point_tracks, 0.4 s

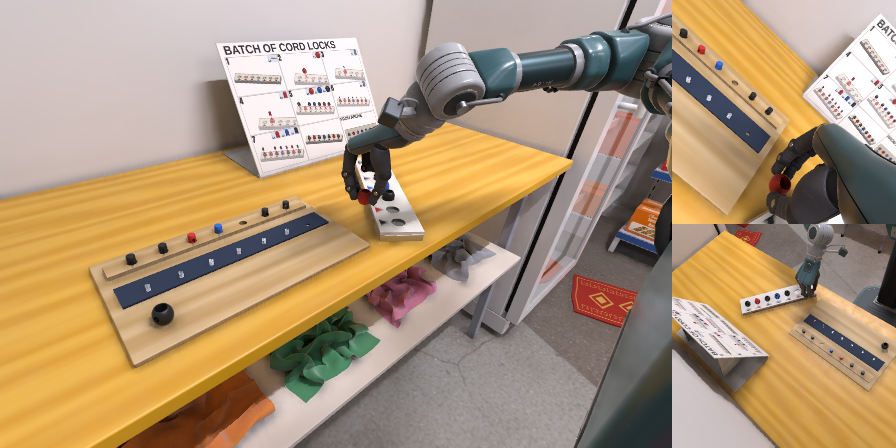R 48 -52 618, -5 85 53, -75 -38 54, 19, tips 16 28 124, 24 60 126, 6 63 125, -10 42 59, -21 40 54. Base. Camera 367, 4 -84 -53
0: (370.2, 122.4, 0.554)
1: (372.2, 196.4, 0.608)
2: (354.2, 188.8, 0.628)
3: (0.016, 0.028, 0.124)
4: (0.024, 0.060, 0.126)
5: (0.006, 0.063, 0.125)
6: (-0.010, 0.042, 0.059)
7: (-0.021, 0.040, 0.054)
base: (0.000, 0.000, 0.000)

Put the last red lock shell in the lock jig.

0: (401.7, 129.7, 0.614)
1: (398.2, 194.8, 0.672)
2: (386.9, 191.1, 0.683)
3: (0.015, 0.035, 0.123)
4: (0.023, 0.058, 0.125)
5: (0.006, 0.059, 0.124)
6: (-0.010, 0.043, 0.057)
7: (-0.021, 0.041, 0.053)
